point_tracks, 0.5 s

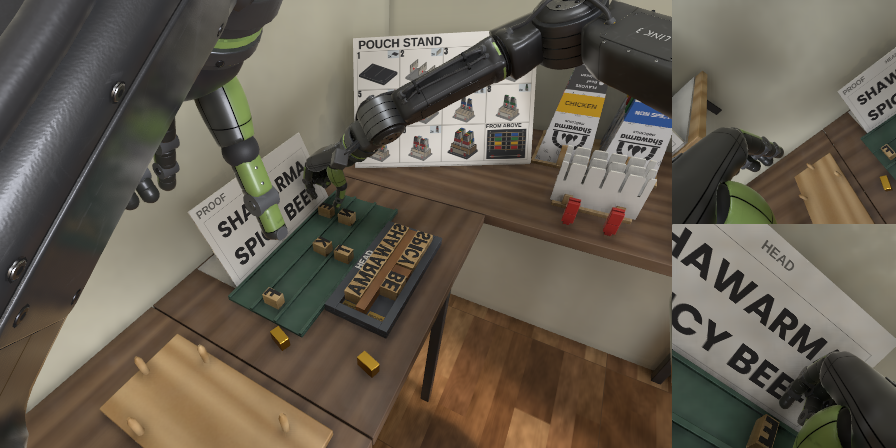R -23 -54 793, 0 74 67, -85 -36 39, 25, tips 15 19 125, 15 74 125, 7 43 74, -10 41 66, -21 39 60. L -92 -18 284, 7 77 64, 85 29 -44, 96, tips 15 12 123, 21 -106 124, 4 -106 125, -13 -107 122, -28 -104 102. Base. Camera 514, -7 -77 -64
0: (323.0, 145.9, 0.713)
1: (333.2, 200.6, 0.785)
2: (315.1, 193.4, 0.802)
3: (0.015, 0.019, 0.125)
4: (0.015, 0.074, 0.125)
5: (0.007, 0.043, 0.074)
6: (-0.010, 0.041, 0.066)
7: (-0.021, 0.039, 0.060)
10: (147.6, 18.8, 0.207)
11: (270.4, 221.9, 0.258)
12: (158.3, 180.0, 0.309)
13: (0.015, 0.012, 0.123)
14: (0.021, -0.106, 0.124)
15: (0.004, -0.106, 0.125)
16: (-0.013, -0.107, 0.122)
17: (-0.028, -0.104, 0.102)
base: (0.000, 0.000, 0.000)

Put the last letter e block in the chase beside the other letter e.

0: (324.2, 153.8, 0.723)
1: (332.3, 206.3, 0.796)
2: (318.0, 200.6, 0.810)
3: (0.015, 0.022, 0.124)
4: (0.015, 0.072, 0.125)
5: (0.006, 0.043, 0.075)
10: (147.4, 18.9, 0.207)
11: (270.3, 221.8, 0.258)
12: (158.3, 179.9, 0.309)
